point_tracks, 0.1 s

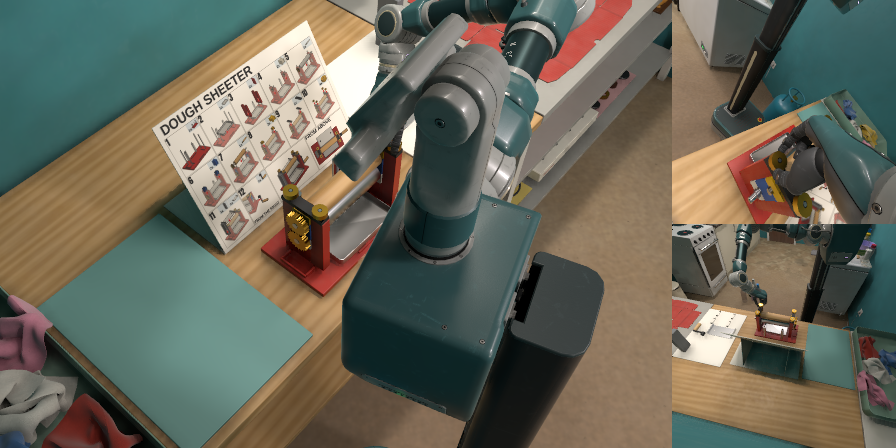R 112 -159 1406, 0 61 79, -18 78 -60, 13, tips 11 26 124, 18 64 126, 6 44 69, -10 42 61, -22 41 55. Base. Camera 1220, 0 -60 -80
0: (397.1, 94.9, 1.311)
1: (394.2, 135.1, 1.416)
2: (391.9, 147.4, 1.396)
3: (0.011, 0.026, 0.124)
4: (0.018, 0.064, 0.126)
5: (0.006, 0.044, 0.069)
6: (-0.010, 0.042, 0.061)
7: (-0.022, 0.041, 0.055)
base: (0.000, 0.000, 0.000)

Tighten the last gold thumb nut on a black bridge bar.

0: (397.4, 94.8, 1.311)
1: (394.0, 137.4, 1.412)
2: (392.6, 144.7, 1.400)
3: (0.016, 0.031, 0.122)
4: (0.016, 0.061, 0.124)
7: (-0.021, 0.041, 0.055)
